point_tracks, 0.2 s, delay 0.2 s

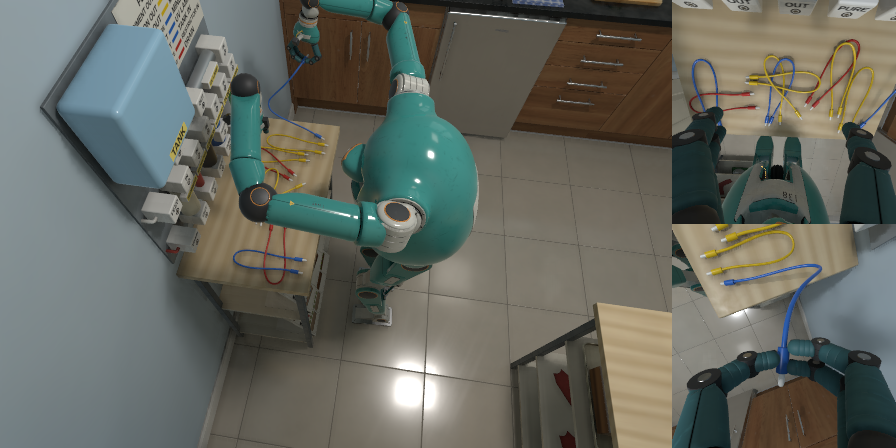R -115 -572 1497, -16 54 82, -89 -44 12, 6, tips 0 -13 130, 12 12 131, -12 9 131. L -225 -224 1260, 0 48 87, 15 -86 48, 126, tips 0 75 145, 12 -74 147, -12 -74 147. Base. Camera 2109, 0 -48 -88
0: (306.0, 29.4, 1.398)
1: (305.7, 62.1, 1.496)
2: (299.2, 59.2, 1.499)
3: (0.000, -0.013, 0.130)
4: (0.012, 0.012, 0.131)
5: (-0.012, 0.009, 0.131)
10: (252.2, 119.3, 1.155)
11: (264.7, 128.9, 1.295)
12: (253.1, 167.3, 1.225)
13: (0.000, 0.075, 0.145)
14: (0.012, -0.074, 0.147)
15: (-0.012, -0.074, 0.147)
base: (0.000, 0.000, 0.000)

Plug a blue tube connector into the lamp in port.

0: (298.8, 20.0, 1.352)
1: (300.0, 53.9, 1.451)
2: (294.4, 52.5, 1.451)
3: (0.000, 0.000, 0.121)
4: (0.012, 0.003, 0.127)
5: (-0.012, 0.000, 0.126)
10: (252.1, 119.0, 1.154)
11: (264.5, 128.6, 1.294)
12: (252.9, 167.0, 1.224)
